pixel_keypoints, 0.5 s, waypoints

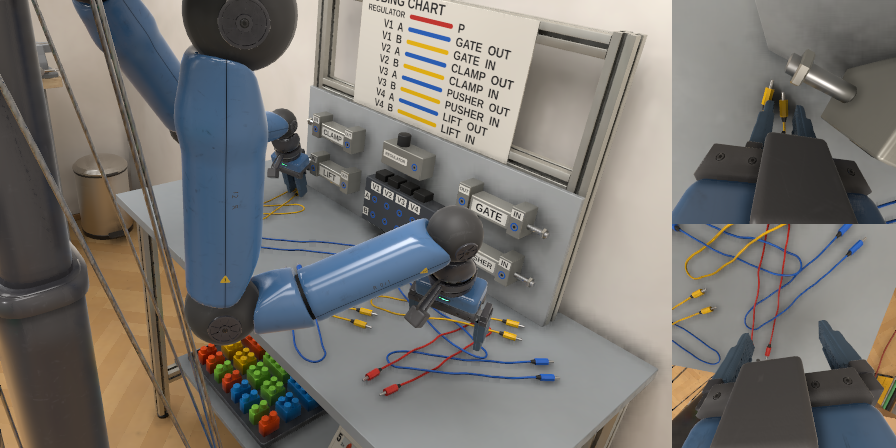R 180 167 924, 10 69 72, 86 30 -41, 94. L -108 -98 1592, 12 69 71, 82 34 -46, 29. Base. Camera 702, 8 -88 -48

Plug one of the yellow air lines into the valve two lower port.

R613583503578632502644672503 L453399503462451506457448498 B500500500
